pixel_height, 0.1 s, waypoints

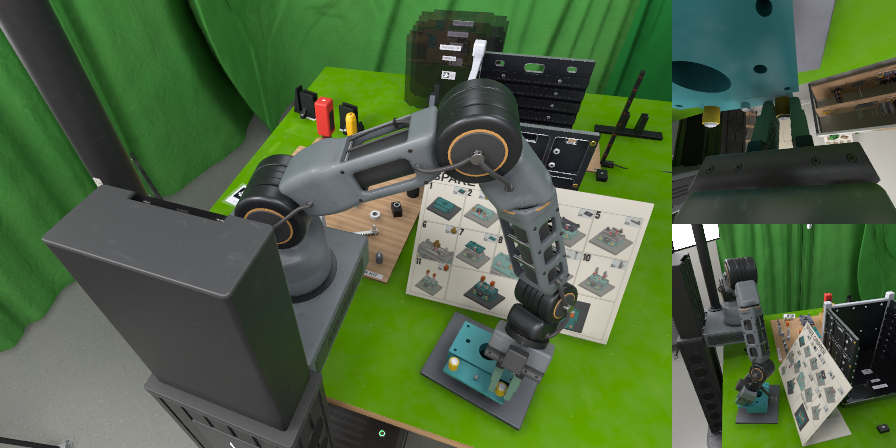R 240 767 334, -31 85 -43, 82 1 -58, 17. Base. Camera 851, -5 71 70, 100 7 0

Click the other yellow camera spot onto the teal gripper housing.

R501386076499499499483 B500500500
